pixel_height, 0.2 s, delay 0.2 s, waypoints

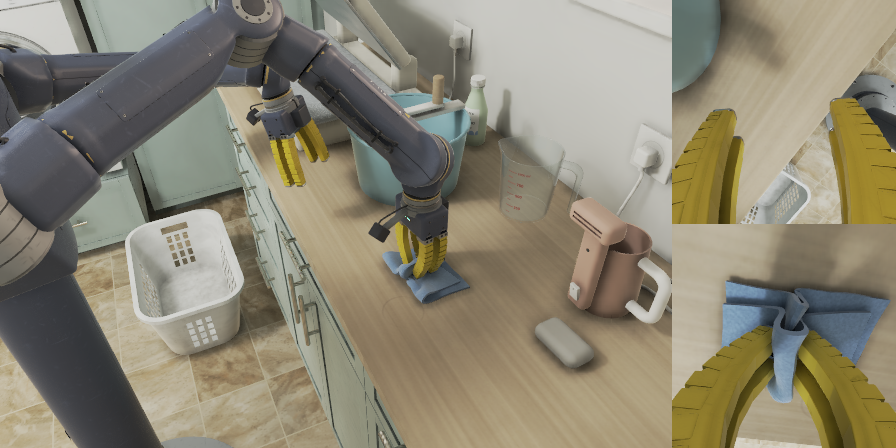R 105 727 759, 0 100 -1, 46 -1 -89, 8. L -107 640 980, 25 96 -12, -47 1 -89, 78. Camera 740, -5 63 78, 100 7 0

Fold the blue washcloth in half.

R418268010500500500540 L307170100500500500499
